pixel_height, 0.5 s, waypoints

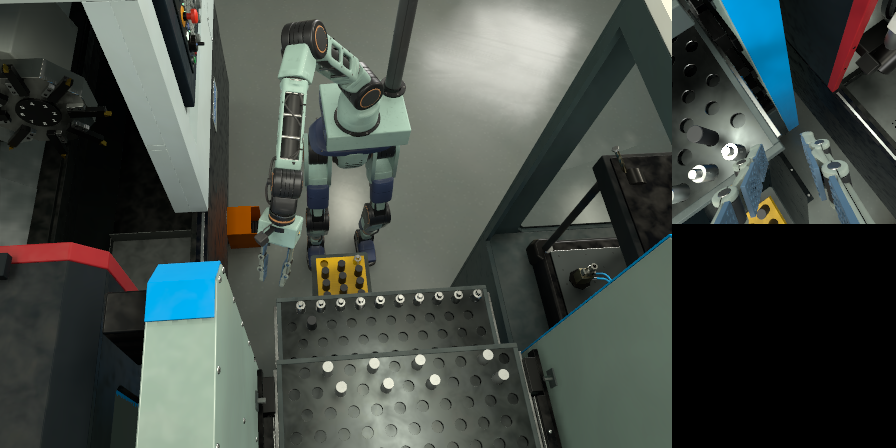R -108 1340 555, -14 89 -44, -96 -1 28, 40. Base. Camera 1723, 3 88 47, 100 -4 0

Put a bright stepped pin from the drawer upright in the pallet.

R316291379520462497500 B500500500
